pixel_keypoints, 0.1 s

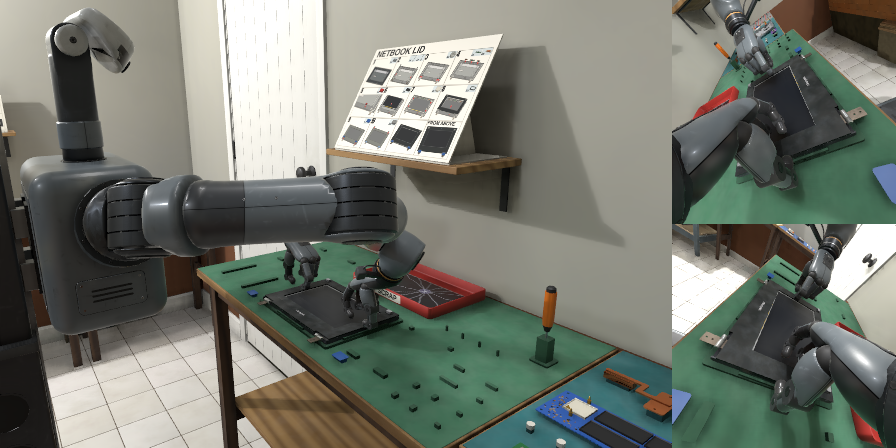R 51 215 1089, -10 97 22, -43 -24 87, 22, tips 17 19 108, 26 71 110, 6 45 65, -13 42 58. L -96 163 1295, -5 98 17, -70 -16 70, 22, tips 17 -20 108, 26 -72 110, 6 -45 65, -14 -42 57. Base. Camera 502, -2 -97 -25

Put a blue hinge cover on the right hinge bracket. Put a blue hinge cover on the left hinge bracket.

R524563473524649470513635477t500499500i500503499m500498508r500498506 L453517497446581499459588495t500500500i500498500m500502508r500501505 B500500500
